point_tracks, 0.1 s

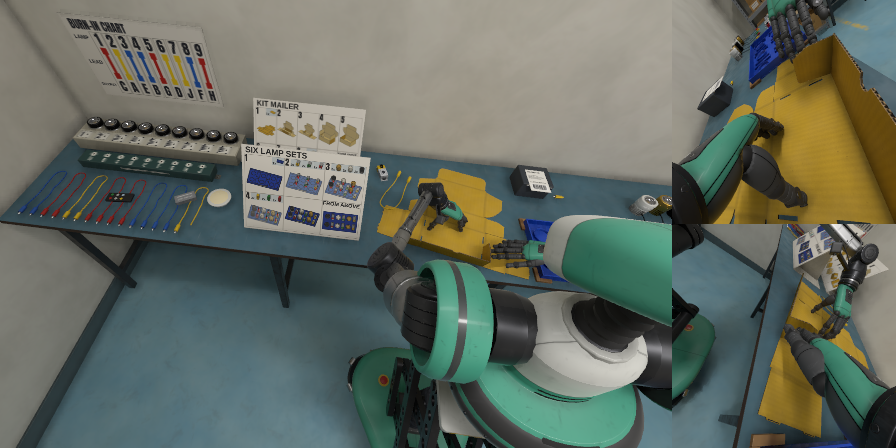R 619 149 1038, -5 57 82, -91 -36 20, 30, tips 55 104 74, 27 143 97, 5 154 101, -18 145 97, -40 123 85. L 408 16 1151, -2 57 82, -100 -1 -2, 96, tips 15 10 123, 21 -106 124, 4 -106 125, -13 -107 122, -28 -104 102. Base. Camera 1746, 5 -57 -82
0: (540.2, 249.5, 0.940)
1: (526.9, 270.4, 1.033)
2: (511.5, 264.5, 1.043)
3: (0.055, 0.104, 0.074)
4: (0.027, 0.143, 0.097)
5: (0.005, 0.154, 0.101)
6: (-0.018, 0.145, 0.097)
7: (-0.040, 0.123, 0.085)
10: (455.1, 207.4, 1.053)
11: (428.8, 227.1, 1.150)
12: (459.7, 227.4, 1.152)
13: (0.015, 0.010, 0.123)
14: (0.021, -0.106, 0.124)
15: (0.004, -0.106, 0.125)
16: (-0.013, -0.107, 0.122)
17: (-0.028, -0.104, 0.102)
base: (0.000, 0.000, 0.000)

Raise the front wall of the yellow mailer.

0: (549.5, 246.1, 0.946)
1: (535.5, 267.1, 1.040)
2: (520.0, 261.4, 1.049)
3: (0.056, 0.104, 0.074)
4: (0.027, 0.143, 0.098)
5: (0.005, 0.155, 0.101)
6: (-0.017, 0.145, 0.098)
7: (-0.039, 0.123, 0.085)
10: (453.9, 209.7, 1.062)
11: (428.6, 229.2, 1.157)
12: (456.5, 229.8, 1.161)
13: (0.017, 0.007, 0.124)
15: (0.005, -0.100, 0.128)
